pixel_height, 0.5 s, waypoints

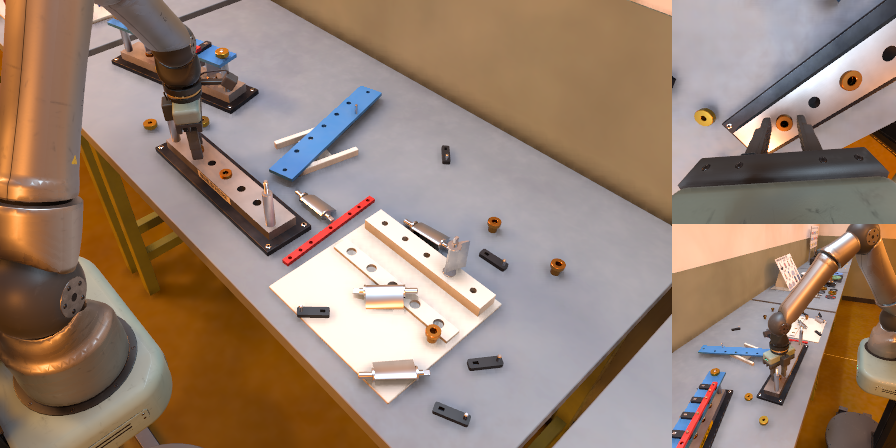R -281 738 931, 1 100 0, 18 0 -98, 36. Camera 782, 0 72 70, 100 1 0

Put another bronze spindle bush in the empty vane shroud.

R193135071500500500499
